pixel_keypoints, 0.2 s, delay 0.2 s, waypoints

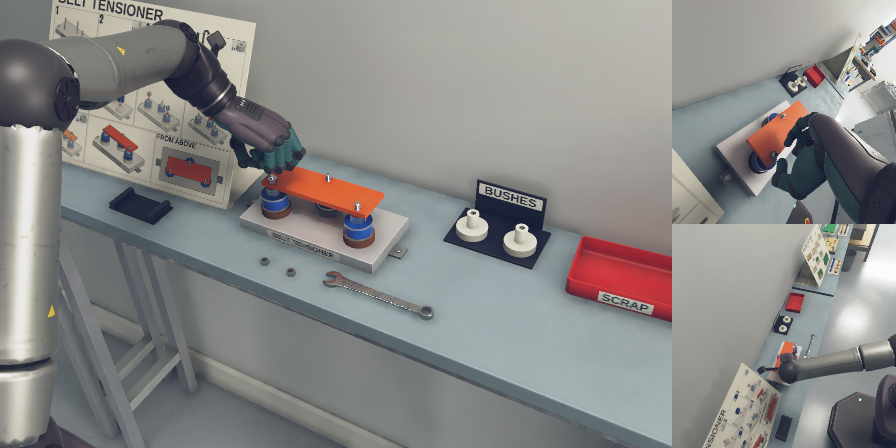R -99 -79 1134, 5 76 65, 98 8 -17, 9, tips 17 30 106, 17 65 108, 6 43 74, -10 40 66, -21 40 59. Base. Camera 1641, -6 -77 -64

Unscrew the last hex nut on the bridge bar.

R425325511428424510442428508t500499500i500499500m500500500r500500499l500500499 B500500500
